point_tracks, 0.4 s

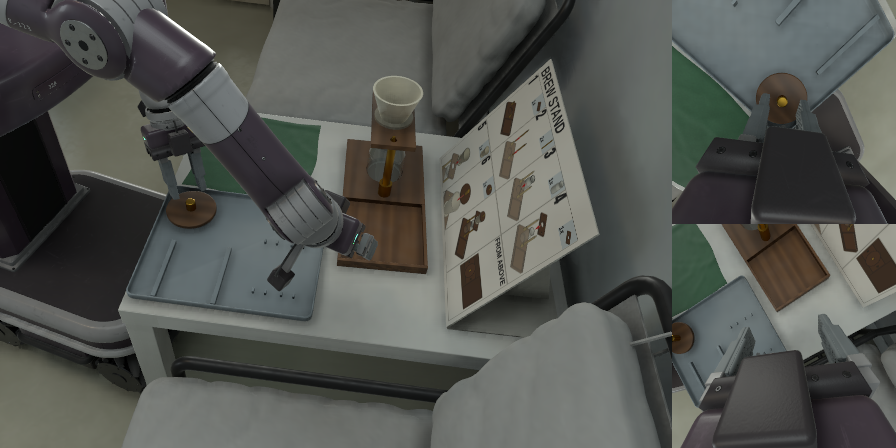R 5 19 907, 22 16 96, 89 38 -26, 92. L -267 -67 1080, 11 85 51, -87 33 -37, 40. Base. Camera 844, 6 -67 -74
0: (319.3, 222.7, 0.791)
1: (306.0, 221.8, 0.921)
2: (372.0, 250.1, 0.892)
10: (169.6, 122.7, 1.019)
11: (170.0, 190.7, 1.069)
12: (201.9, 180.5, 1.091)
base: (0.000, 0.000, 0.000)

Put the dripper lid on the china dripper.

0: (319.2, 222.6, 0.791)
1: (305.9, 221.6, 0.921)
2: (371.9, 250.0, 0.892)
10: (170.7, 127.6, 1.028)
11: (171.0, 194.9, 1.077)
12: (202.7, 184.8, 1.100)
